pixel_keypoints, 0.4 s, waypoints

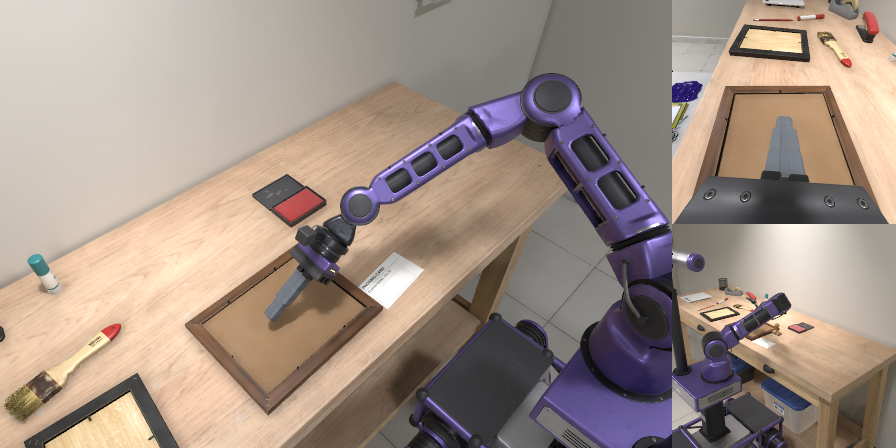R -111 156 863, -63 78 7, -62 -55 55, 0. Camera 780, 0 -70 -72

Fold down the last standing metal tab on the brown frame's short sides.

R456594485410676461402661465
